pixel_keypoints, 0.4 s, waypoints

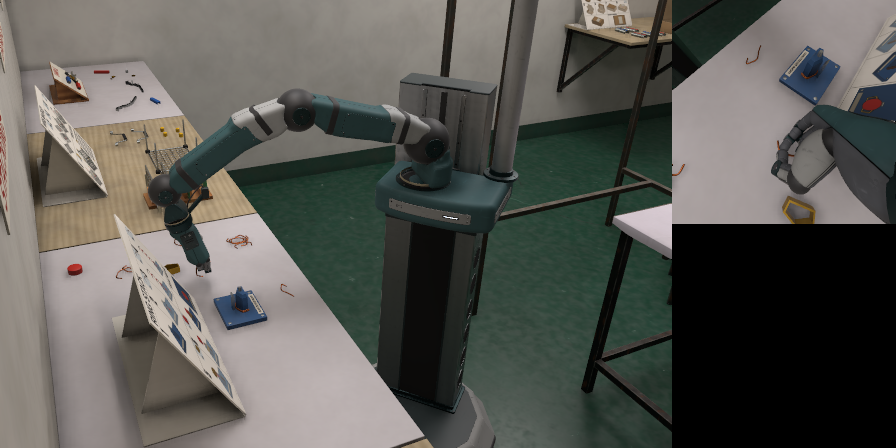R -336 95 1654, -2 40 92, 42 84 -36, 0, tips 18 39 106, 19 52 107, 7 45 63. Base. Camera 916, 2 -88 -47

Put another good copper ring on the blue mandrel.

R352536499357560498362569498t501508496i501493495m500500501
